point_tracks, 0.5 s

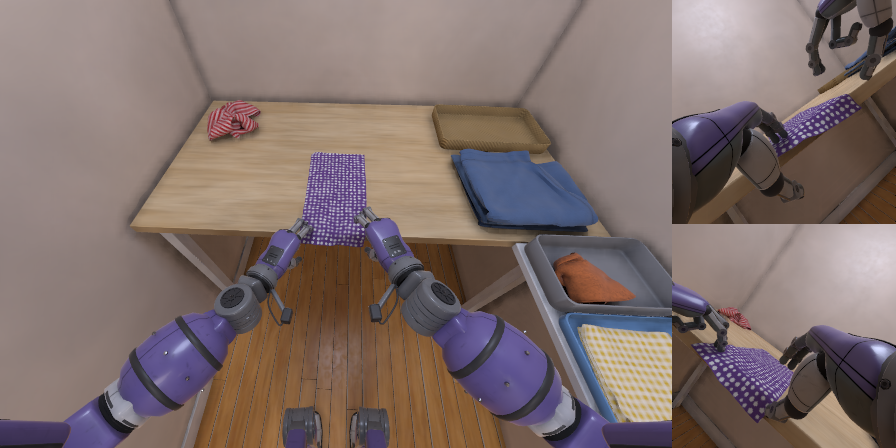R 67 26 559, -22 -6 97, -26 -96 -12, 60, tips 15 9 125, 23 84 125, 6 84 125, -10 40 66. L -85 52 613, 25 -5 97, -29 95 12, 69, tips 15 -5 124, 24 -89 125, 6 -89 125, -10 -40 66. Base. Head 0 54. Camera 1317, 0 -58 -81
0: (385.3, 240.7, 0.442)
1: (367.7, 250.1, 0.563)
2: (359.4, 217.6, 0.554)
3: (0.015, 0.009, 0.125)
4: (0.023, 0.084, 0.125)
5: (0.006, 0.084, 0.125)
6: (-0.010, 0.040, 0.066)
10: (279.5, 250.8, 0.497)
11: (297.0, 259.4, 0.618)
12: (306.4, 226.8, 0.607)
13: (0.015, -0.005, 0.124)
14: (0.024, -0.089, 0.125)
15: (0.006, -0.089, 0.125)
16: (-0.010, -0.040, 0.066)
base: (0.000, 0.000, 0.000)
head: (0.001, 0.951)

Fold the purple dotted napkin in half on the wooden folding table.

0: (385.3, 240.8, 0.442)
1: (367.7, 250.2, 0.563)
2: (359.4, 217.6, 0.554)
6: (-0.010, 0.040, 0.067)
10: (279.0, 249.5, 0.490)
11: (296.8, 258.5, 0.612)
12: (306.3, 225.5, 0.601)
14: (0.023, -0.088, 0.125)
